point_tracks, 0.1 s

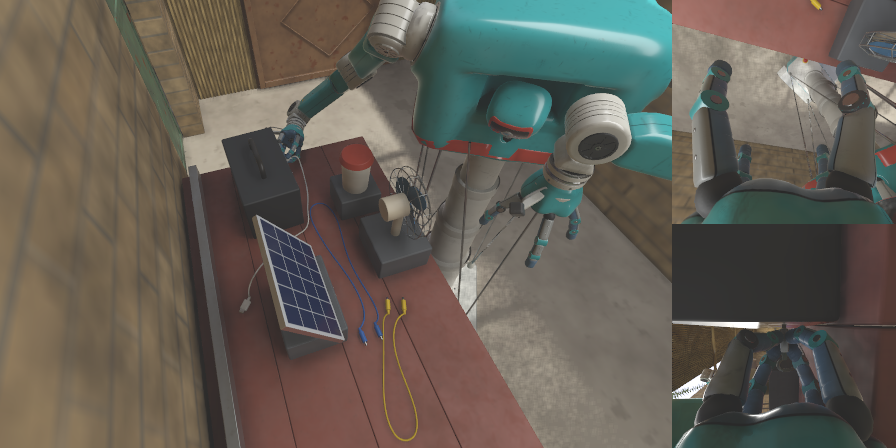R -159 -212 1158, -15 81 -56, 70 49 52, 8, tips 0 -10 122, 11 0 122, 0 12 123, -11 0 123. L 337 5 645, 1 59 80, -97 -17 14, 126, tips 0 73 123, 73 0 123, 0 -73 123, -73 0 123. Base. Camera 848, -1 -60 -80
0: (293.0, 130.6, 1.225)
1: (281.3, 153.5, 1.150)
2: (288.2, 158.7, 1.165)
3: (0.000, -0.010, 0.122)
4: (0.011, 0.000, 0.122)
5: (0.000, 0.012, 0.123)
6: (-0.011, 0.000, 0.123)
10: (559.5, 178.4, 0.548)
11: (483.7, 218.4, 0.655)
12: (570.6, 233.0, 0.635)
13: (0.000, 0.073, 0.123)
14: (0.073, 0.000, 0.123)
15: (0.000, -0.073, 0.123)
16: (-0.073, 0.000, 0.123)
base: (0.000, 0.000, 0.000)

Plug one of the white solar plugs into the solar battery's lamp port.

0: (290.5, 131.4, 1.222)
1: (279.5, 155.1, 1.149)
2: (284.4, 158.9, 1.160)
3: (0.000, 0.017, 0.101)
4: (-0.026, 0.000, 0.087)
5: (0.000, -0.026, 0.087)
6: (0.027, 0.000, 0.086)
10: (559.0, 178.8, 0.548)
11: (483.2, 218.8, 0.655)
12: (570.1, 233.3, 0.635)
